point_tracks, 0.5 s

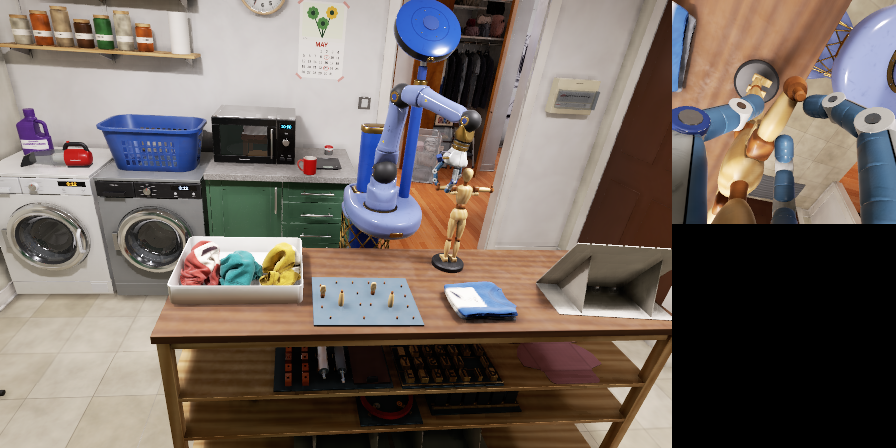R 411 -143 1520, -21 85 48, -6 -50 87, 38, tips 0 -27 147, 23 13 146, -23 14 146. Base. Camera 860, 7 -90 -44
0: (455.5, 155.2, 1.463)
1: (446.4, 188.2, 1.495)
2: (442.0, 181.8, 1.545)
3: (0.000, -0.027, 0.147)
4: (0.023, 0.013, 0.146)
5: (-0.023, 0.014, 0.146)
base: (0.000, 0.000, 0.000)

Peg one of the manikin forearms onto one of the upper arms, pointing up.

0: (457.5, 144.9, 1.444)
1: (448.2, 178.6, 1.476)
2: (443.7, 172.3, 1.527)
4: (0.024, 0.014, 0.146)
